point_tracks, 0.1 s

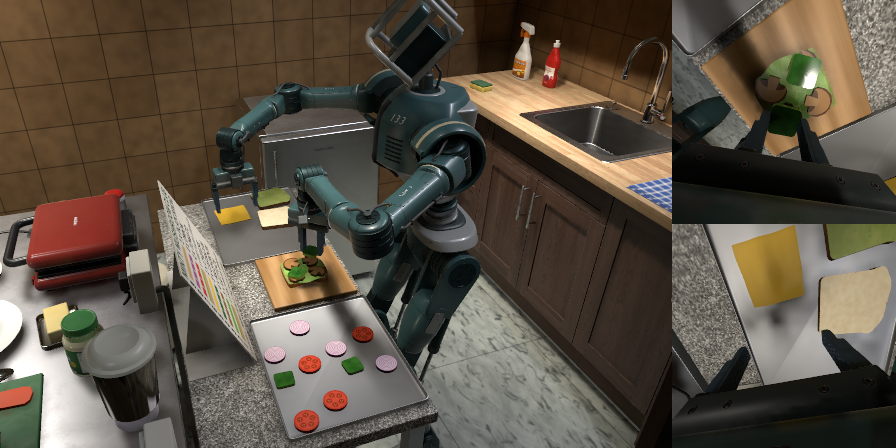R -293 -56 1671, 0 85 52, 92 -20 32, 100. L -64 64 1489, 0 85 52, -92 -20 34, 38. Base. Camera 915, 0 -85 -52
0: (231.9, 167.2, 1.608)
1: (215.7, 207.9, 1.651)
2: (255.6, 200.0, 1.691)
10: (309.8, 207.8, 1.426)
11: (300.9, 245.0, 1.498)
12: (320.9, 249.8, 1.479)
base: (0.000, 0.000, 0.000)

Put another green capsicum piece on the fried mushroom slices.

0: (231.9, 167.2, 1.608)
1: (215.7, 207.9, 1.651)
2: (255.7, 200.1, 1.690)
10: (308.7, 207.5, 1.441)
11: (300.3, 244.1, 1.515)
12: (319.5, 249.3, 1.493)
